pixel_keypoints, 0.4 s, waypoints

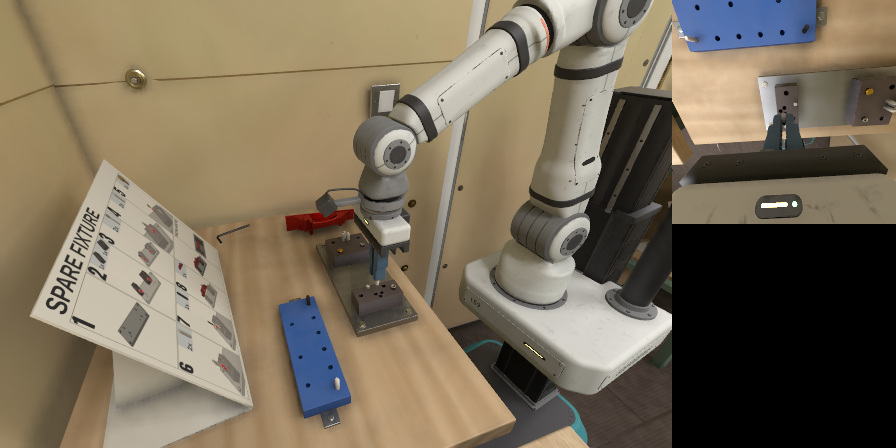R 73 81 569, 3 85 53, -32 -50 81, 5. Camera 473, -2 -85 -53

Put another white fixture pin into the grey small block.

R543486511542578513537568506
